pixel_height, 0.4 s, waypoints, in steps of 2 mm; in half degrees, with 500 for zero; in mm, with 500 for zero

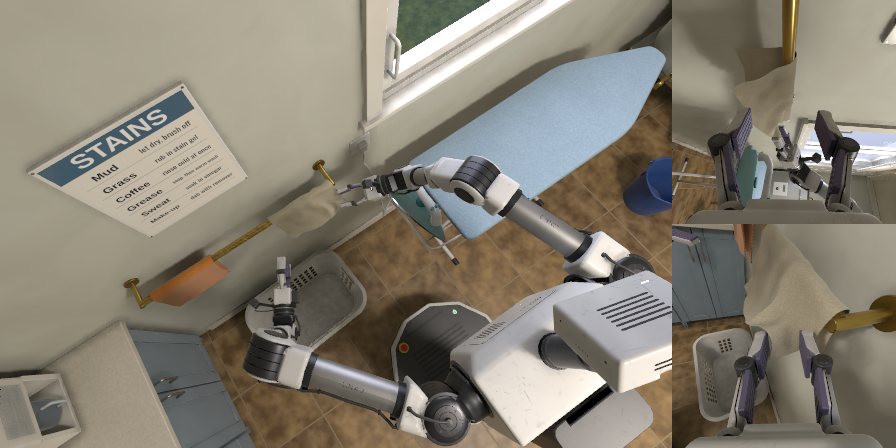R -69 1219 487, -92 38 -13, -23 -22 95, 33. L -258 1199 262, -6 6 100, 0 -100 6, 67. Camera 2252, -7 95 31, 100 8 0

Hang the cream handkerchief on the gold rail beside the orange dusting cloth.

R352197535500499500516 L283263526
